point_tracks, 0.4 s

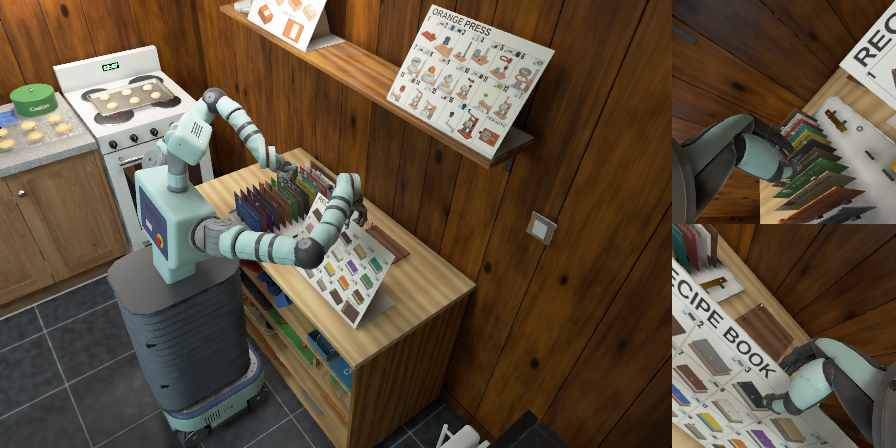R 57 5 1737, -27 84 48, 75 -13 65, 35, tips 12 16 104, 17 63 105, 3 63 105. L -177 -163 1907, -9 62 78, -69 52 -50, 10, tips 13 -28 105, 18 -51 105, 3 -50 105. Base. Camera 1391, 3 -76 -65
0: (361.6, 194.7, 1.680)
1: (345.7, 225.5, 1.719)
2: (357.1, 223.4, 1.755)
3: (0.012, 0.016, 0.104)
4: (0.017, 0.063, 0.105)
5: (0.003, 0.063, 0.105)
10: (289.1, 157.4, 1.814)
11: (285.7, 182.1, 1.899)
12: (291.5, 178.3, 1.914)
13: (0.013, -0.028, 0.105)
14: (0.018, -0.051, 0.105)
15: (0.003, -0.050, 0.105)
base: (0.000, 0.000, 0.000)

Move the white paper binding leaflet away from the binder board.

0: (361.6, 194.7, 1.680)
1: (347.3, 225.2, 1.724)
2: (355.6, 223.7, 1.750)
3: (0.013, 0.024, 0.104)
4: (0.017, 0.054, 0.105)
5: (0.004, 0.055, 0.105)
10: (289.1, 157.4, 1.814)
11: (285.7, 182.2, 1.899)
12: (291.5, 178.3, 1.914)
13: (0.013, -0.028, 0.104)
15: (0.004, -0.050, 0.105)
